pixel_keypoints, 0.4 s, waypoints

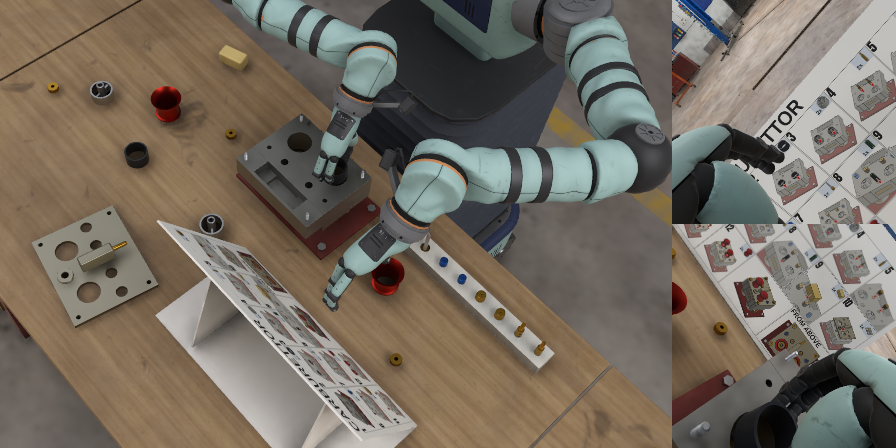R 0 -93 1468, -6 50 86, -58 69 -44, 34, tips 13 13 104, 18 60 105, 4 60 105. L 30 74 1181, -6 50 86, 76 -54 37, 81, tips 13 10 103, 18 -89 104, 3 -90 105. Base. Camera 2143, 6 -50 -86

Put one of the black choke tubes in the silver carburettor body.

R504356502507408500492431504t501513498i500492498m500495499 L529515500 B500500500
